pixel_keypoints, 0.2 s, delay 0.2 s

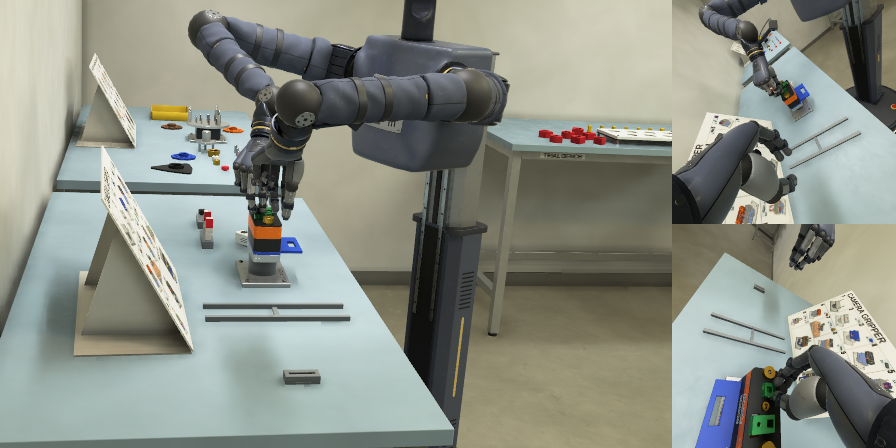R -154 -37 1909, -7 96 27, -22 25 -94, 7, tips 16 37 124, 24 56 125, 6 62 126, -10 42 56, -22 42 51. L -89 -26 1588, -8 96 26, 29 28 -91, 26, tips 14 -26 124, 24 -67 125, 6 -67 125, -10 -40 66, -22 -39 60. Base. Camera 1490, 8 -96 -27

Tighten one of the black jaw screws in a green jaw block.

R427385499428471495419472503t500510496i499494498m500490496r500501499l501499501 L451371500450482498443470501t500500500i500500500m500500500r500500500l500500500 B500500500
